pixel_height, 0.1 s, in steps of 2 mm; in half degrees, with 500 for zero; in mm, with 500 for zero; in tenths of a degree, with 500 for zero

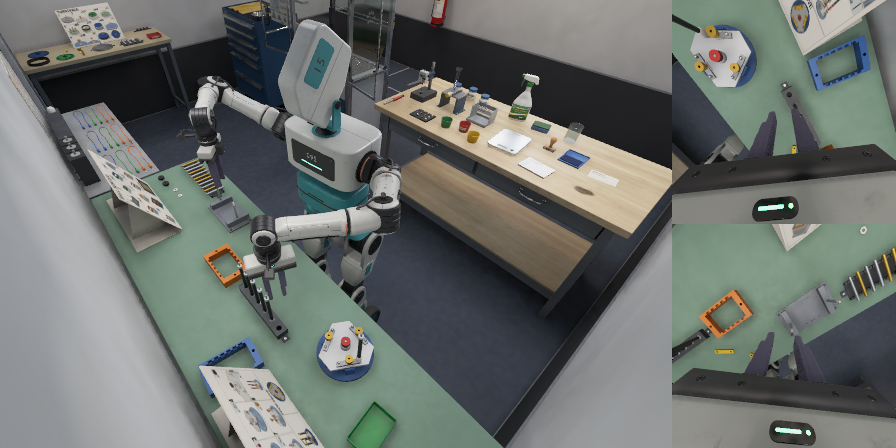R -443 824 1055, 0 100 0, 2 0 100, 37. L -173 864 577, 1 100 -1, -94 0 -34, 28. Base. Camera 1935, 0 71 70, 100 0 0

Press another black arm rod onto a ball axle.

R219179555500500500500 L266289528501508501500 B500500500
